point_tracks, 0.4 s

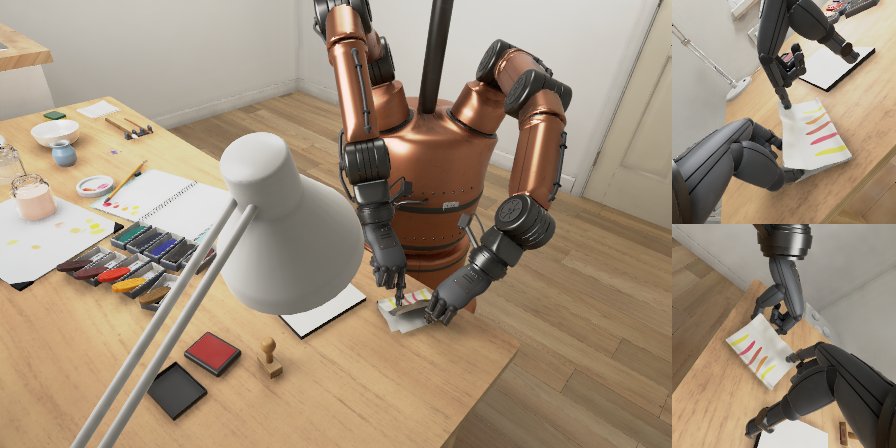R 89 102 799, -8 75 66, 39 63 -67, 61, tips 13 -11 103, 12 89 104, 5 37 62, -8 33 55. L 175 158 788, -20 71 68, 75 -33 57, 9, tips 13 -24 104, 13 -55 106, 5 -36 62, -8 -34 55. Camera 594, 3 -81 -58
0: (396.3, 230.8, 0.720)
1: (374.7, 264.9, 0.826)
2: (395.9, 297.7, 0.772)
3: (0.013, -0.011, 0.103)
4: (0.012, 0.089, 0.104)
5: (0.005, 0.037, 0.062)
6: (-0.008, 0.033, 0.055)
10: (461.6, 269.4, 0.707)
11: (440.3, 309.7, 0.796)
12: (429.8, 317.3, 0.780)
13: (0.013, -0.024, 0.104)
14: (0.013, -0.055, 0.106)
15: (0.005, -0.036, 0.062)
16: (-0.008, -0.034, 0.055)

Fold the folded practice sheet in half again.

0: (400.0, 245.7, 0.719)
1: (378.0, 278.1, 0.825)
2: (399.4, 311.7, 0.770)
4: (0.013, 0.089, 0.104)
10: (461.3, 271.0, 0.709)
11: (440.0, 311.2, 0.798)
12: (429.7, 318.6, 0.782)
13: (0.012, -0.024, 0.104)
14: (0.013, -0.054, 0.105)
15: (0.005, -0.037, 0.063)
